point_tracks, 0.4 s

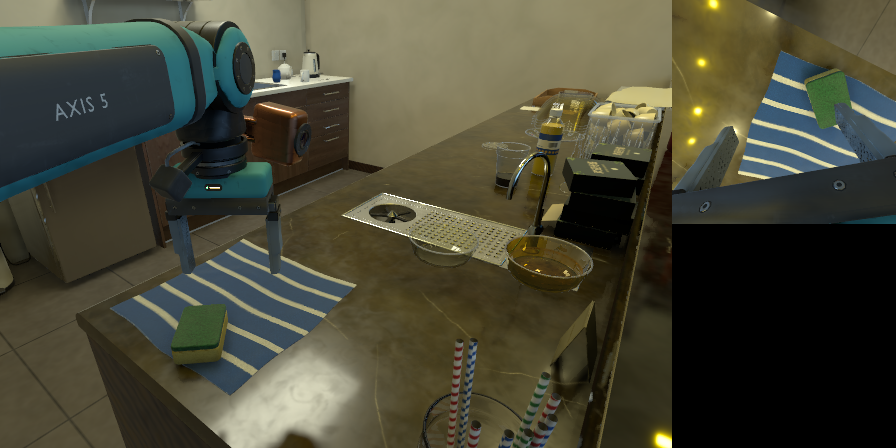R -129 47 497, 1 90 43, -100 0 2, 97. Camera 424, 0 -90 -44
0: (217.0, 167.3, 0.445)
1: (277.8, 260.9, 0.496)
2: (183.4, 260.9, 0.498)

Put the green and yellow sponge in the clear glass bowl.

0: (181.7, 198.4, 0.517)
1: (238.4, 274.6, 0.575)
2: (153.4, 279.6, 0.564)
